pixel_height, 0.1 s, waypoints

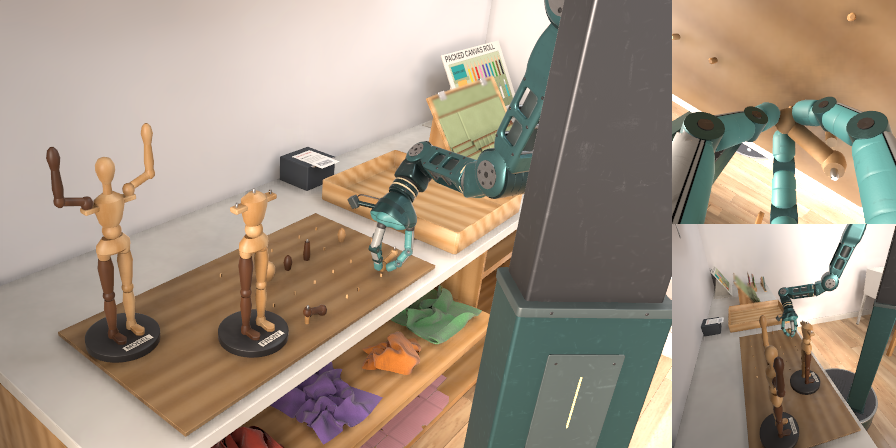R 146 738 1258, -14 97 -17, 63 22 74, 14, tips 0 -13 152, 14 8 152, -14 8 152. Base. Camera 785, 3 46 89, 100 -6 0

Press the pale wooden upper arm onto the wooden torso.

R372234131500501500486t500516491i479488486m520488487 B500500500
